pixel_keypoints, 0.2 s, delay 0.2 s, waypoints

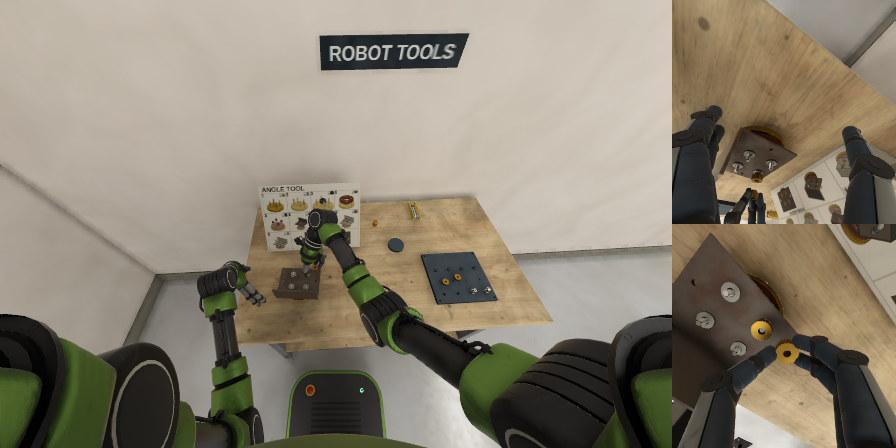R -84 170 870, 0 62 79, 60 -63 49, 16, tips 0 -16 145, 12 17 146, -12 17 146. L -305 223 829, 22 49 84, -50 -68 53, 126, tips 0 75 145, 12 -74 147, -12 -74 147. Base. Head 0 52. Camera 887, 0 -62 -79

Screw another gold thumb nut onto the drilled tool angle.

R454542494458570497461563491t500512495i500489496m500489496 L398574500411565500424614499 B500500500 E496499
